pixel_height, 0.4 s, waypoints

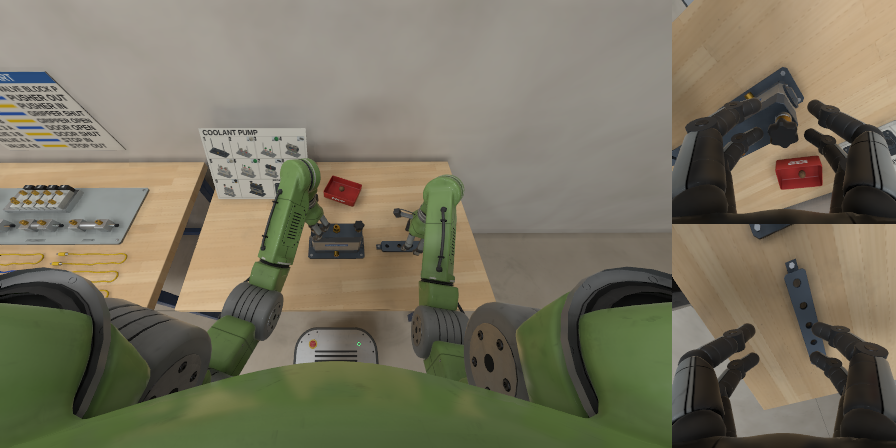R 252 673 329, -1 100 0, 31 0 95, 59, tips 19 -38 147, 18 37 147, -18 38 146, -18 -38 147. L -84 650 359, 0 100 0, -84 0 55, 48, tips 18 32 146, 18 -32 147, -18 -32 147, -18 32 147. Base. Head 0 60. Camera 837, 0 87 50, 100 0 0

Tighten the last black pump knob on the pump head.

R411239164500500500501i500499500m500500500r500500500 L314228187500408499501t500500500i500500500m500500500r500501500 B500500500 E500500
